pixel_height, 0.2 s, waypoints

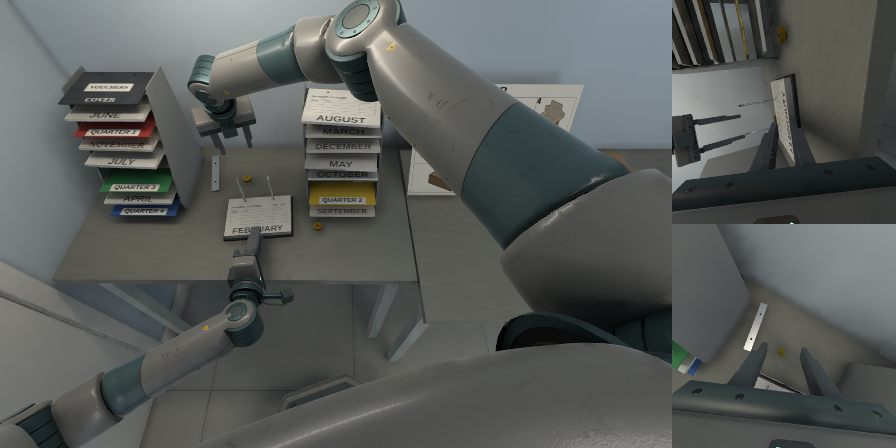R -271 572 641, -14 93 35, 93 -1 37, 61. L -203 677 419, -9 30 95, 3 96 -29, 21. Base. Camera 715, 0 83 56, 100 0 0

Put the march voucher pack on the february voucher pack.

R235145142 L256237038500500500500 B500500500
